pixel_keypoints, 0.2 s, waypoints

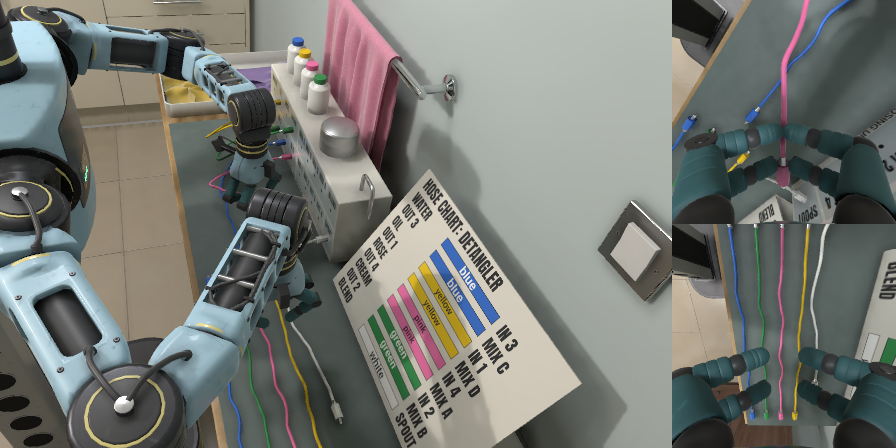R -99 148 816, -10 71 70, 94 -17 31, 24, tips 19 -20 109, 19 20 109, -19 20 109, -19 -20 109. L -170 -42 1044, -10 71 69, 50 -57 66, 0, tips 19 6 110, 19 -8 110, -19 -13 109, -19 12 109. Base. Camera 1590, 10 -71 -69

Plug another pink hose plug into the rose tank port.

R439563500424641500451632500t500500500i500501499m500500500r500499499 L409357515412426514407435514t500497498i500506496m500504498r500496498 B500500500
